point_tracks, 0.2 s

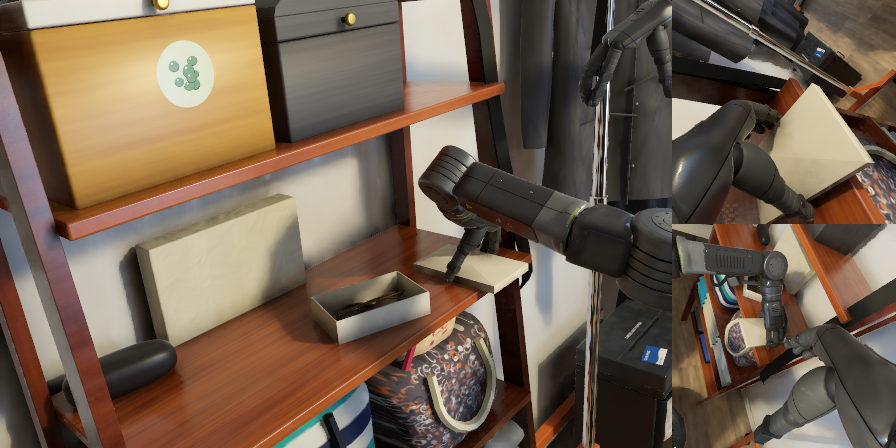R 455 -200 957, 11 93 34, -99 10 3, 96, tips 15 -12 123, 21 106 124, 4 106 125, -13 107 122, -28 104 102. L 229 67 1058, -10 83 55, -71 33 -62, 96, tips 15 13 123, 21 -106 124, 4 -107 124, -12 -108 120, -28 -101 104. Camera 466, -11 -93 -34
0: (634.7, 11.8, 0.916)
1: (668.2, 89.5, 0.955)
2: (592.1, 97.6, 0.959)
3: (0.015, -0.012, 0.123)
4: (0.021, 0.106, 0.124)
5: (0.004, 0.106, 0.125)
6: (-0.013, 0.107, 0.122)
7: (-0.028, 0.104, 0.102)
10: (485.6, 202.6, 0.992)
11: (448.8, 275.1, 1.022)
12: (488.1, 250.2, 1.094)
13: (0.015, 0.013, 0.123)
14: (0.021, -0.106, 0.124)
15: (0.004, -0.107, 0.124)
16: (-0.012, -0.108, 0.120)
17: (-0.028, -0.101, 0.104)

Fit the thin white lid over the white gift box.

0: (634.8, 11.8, 0.916)
1: (668.2, 89.5, 0.955)
2: (592.1, 97.5, 0.959)
10: (485.6, 202.6, 0.992)
11: (450.7, 273.8, 1.025)
12: (486.4, 251.2, 1.091)
13: (0.015, 0.008, 0.124)
14: (0.021, -0.102, 0.124)
15: (0.004, -0.101, 0.125)
16: (-0.012, -0.100, 0.122)
17: (-0.028, -0.099, 0.106)
